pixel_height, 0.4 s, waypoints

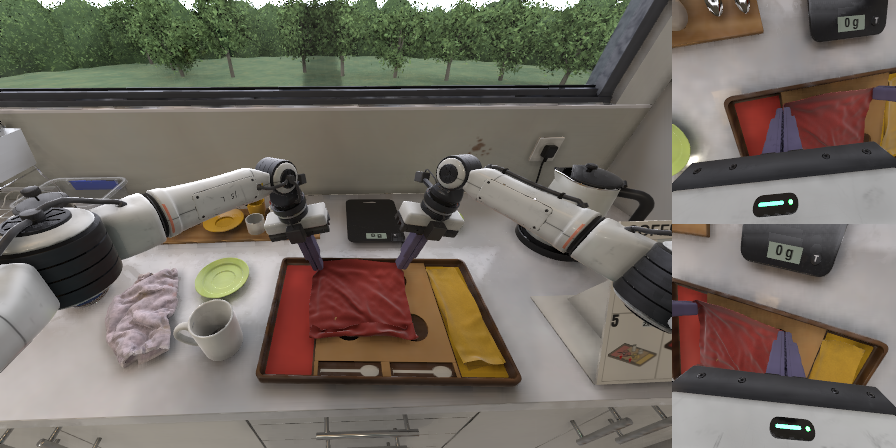R 164 481 444, -24 97 2, 97 24 10, 1. L -46 485 443, 24 97 5, 97 -24 -2, 2. Base. Head -3 39. Camera 534, 0 63 78, 100 0 0

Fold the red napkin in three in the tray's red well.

R403262053500500500499 L315263050500500500498 B500500500
